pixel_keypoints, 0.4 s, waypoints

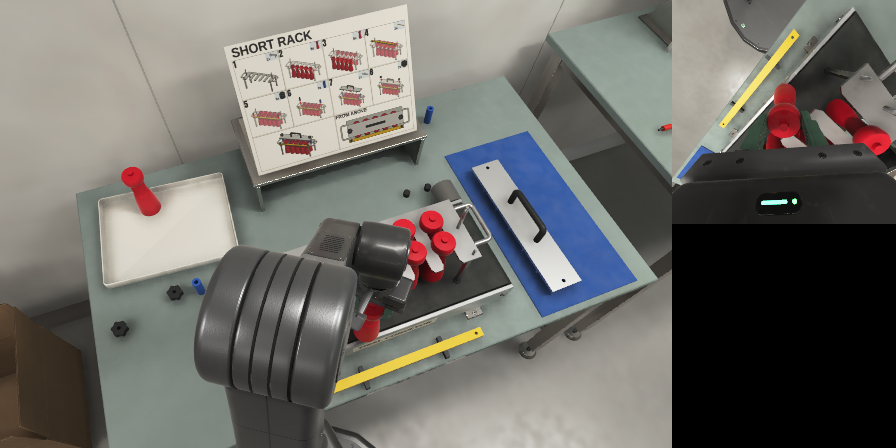R 67 152 897, -1 51 86, -93 -33 18, 48. Base. Camera 1082, 1 -50 -87

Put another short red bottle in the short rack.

R532554521542603520513586518 B500500500
